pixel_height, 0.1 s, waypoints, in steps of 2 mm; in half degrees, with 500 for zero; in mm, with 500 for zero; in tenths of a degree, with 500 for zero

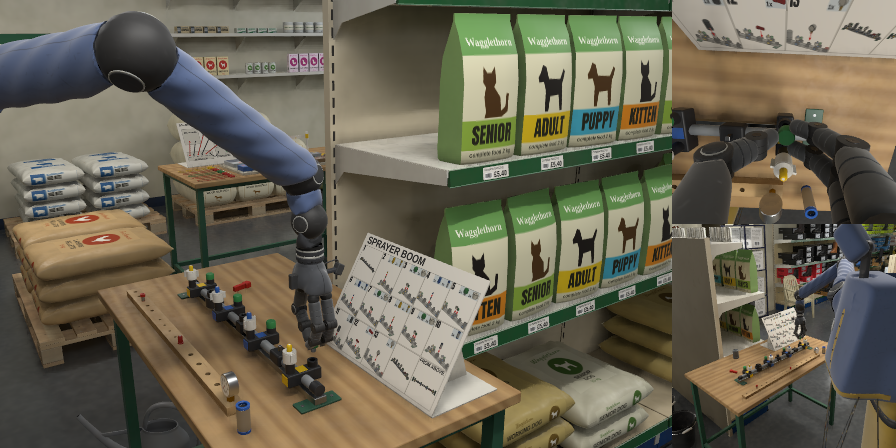R -61 613 1238, 0 100 0, 53 0 -85, 12, tips 0 -18 176, 15 16 178, -15 16 177. Base. Camera 1584, 0 28 96, 100 1 0

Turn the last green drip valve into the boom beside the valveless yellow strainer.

R311339481500500499488t500510496i500493498m500494498 B500500500
